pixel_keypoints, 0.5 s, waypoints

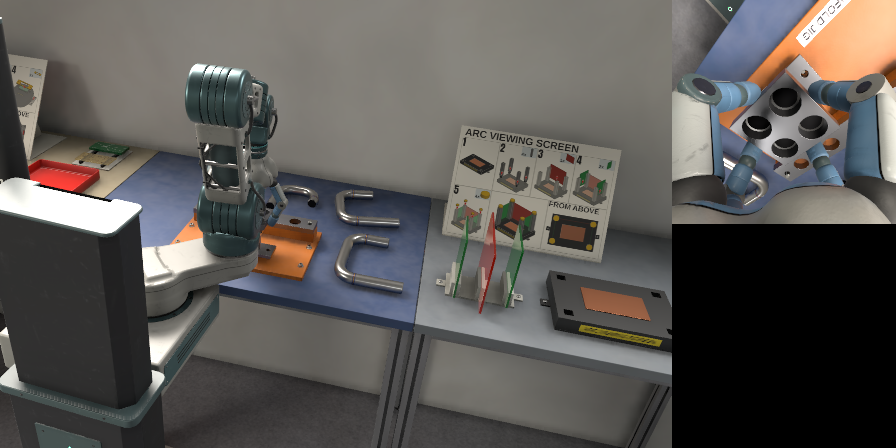R -195 -19 1419, -9 85 51, 20 -49 85, 73, tips 0 -44 157, 46 0 157, 0 48 157, -46 0 157. Base. Camera 1695, 9 -86 -50

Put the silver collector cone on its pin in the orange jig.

R417419501410500506421477497t500527491i459500482m500459483r540500483
